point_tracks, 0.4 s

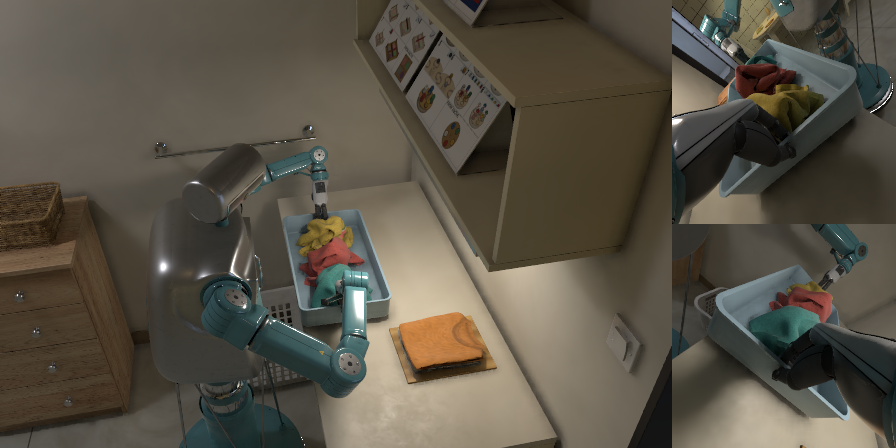R 23 255 1837, 3 80 60, -17 -59 79, 0, tips 16 43 124, 22 54 125, 7 55 125. L -58 -23 2217, 3 80 60, -17 -59 79, 0, tips 15 -41 124, 22 -52 125, 1 -53 126. Base. Camera 1378, -3 -80 -60
0: (341.8, 278.3, 1.764)
1: (343.3, 310.5, 1.829)
2: (342.1, 305.8, 1.845)
3: (0.016, 0.043, 0.124)
4: (0.022, 0.054, 0.125)
5: (0.007, 0.055, 0.125)
10: (317.4, 189.0, 2.145)
11: (318.5, 215.1, 2.225)
12: (319.3, 218.3, 2.209)
13: (0.015, -0.041, 0.124)
14: (0.022, -0.052, 0.125)
15: (0.001, -0.053, 0.126)
base: (0.000, 0.000, 0.000)

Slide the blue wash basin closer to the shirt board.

0: (334.9, 279.4, 1.760)
1: (336.8, 311.7, 1.824)
2: (335.6, 307.0, 1.840)
3: (0.020, 0.078, 0.102)
4: (0.019, 0.029, 0.111)
5: (0.005, 0.041, 0.118)
10: (311.4, 189.6, 2.140)
11: (312.7, 215.7, 2.220)
12: (313.6, 218.9, 2.204)
13: (0.020, -0.078, 0.103)
14: (0.018, -0.028, 0.111)
15: (0.005, -0.039, 0.118)
